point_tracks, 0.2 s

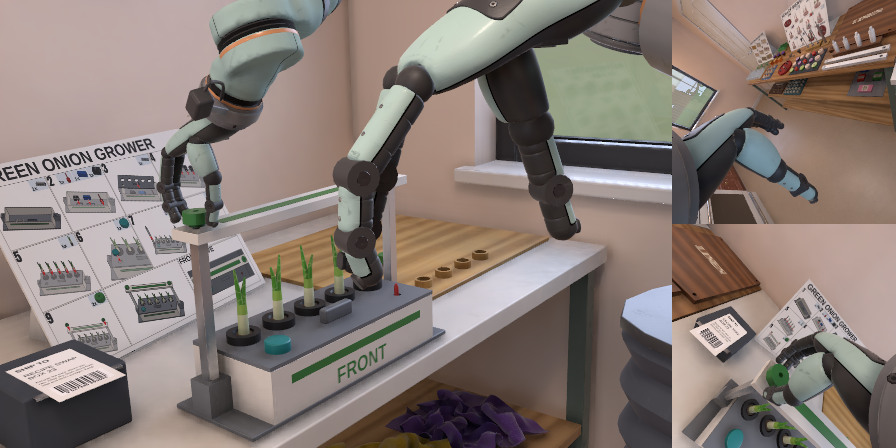R -149 -11 822, 5 97 24, -77 -12 62, 35, tips 12 15 105, 21 63 106, 5 63 105. L 54 4 327, 5 97 25, 92 -14 37, 81, tips 13 10 103, 18 -89 104, 3 -90 105. Base. Camera 421, -5 -97 -25
0: (183.5, 97.7, 0.793)
1: (211.9, 215.1, 0.805)
2: (177.5, 209.4, 0.839)
3: (0.012, 0.015, 0.105)
4: (0.021, 0.063, 0.106)
5: (0.005, 0.063, 0.105)
10: (462.4, -69.5, 0.298)
11: (561.9, 216.9, 0.346)
12: (355.7, 251.4, 0.309)
13: (0.013, 0.010, 0.103)
14: (0.018, -0.089, 0.104)
15: (0.003, -0.090, 0.105)
base: (0.000, 0.000, 0.000)

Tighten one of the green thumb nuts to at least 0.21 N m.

0: (183.5, 97.4, 0.792)
1: (205.5, 214.9, 0.807)
2: (182.3, 209.0, 0.838)
3: (0.012, 0.022, 0.105)
4: (0.020, 0.057, 0.106)
5: (0.005, 0.058, 0.105)
10: (464.4, -70.5, 0.298)
11: (563.2, 215.9, 0.346)
12: (357.4, 250.0, 0.309)
